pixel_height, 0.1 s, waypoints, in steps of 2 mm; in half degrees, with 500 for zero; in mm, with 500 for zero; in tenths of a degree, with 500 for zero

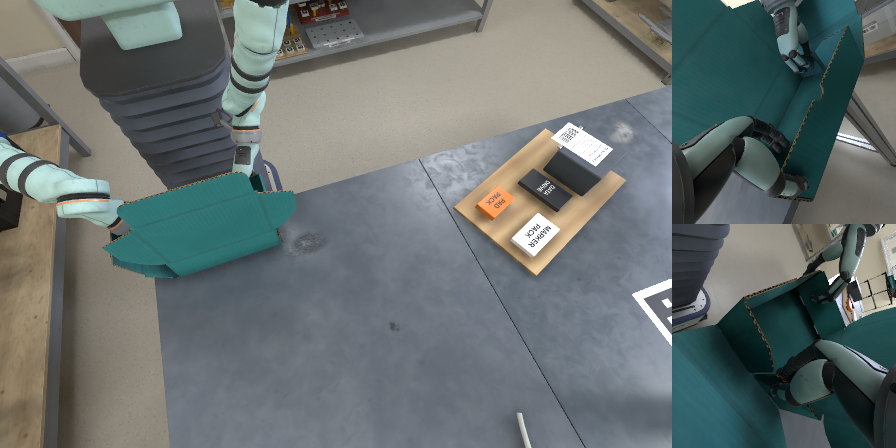R -371 684 311, -8 95 -30, 92 19 33, 0, tips 13 32 104, 18 42 105, 5 42 103. L -212 672 457, 5 100 -7, 10 7 99, 45, tips 13 -11 104, 18 -68 105, 4 -69 105. Base. Camera 1483, -1 88 47, 100 2 0

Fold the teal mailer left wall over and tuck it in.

R171249396501499501500t504532482i497480488m499493497 L249189406500501500498t499499500i500500500m500501500 B500500500
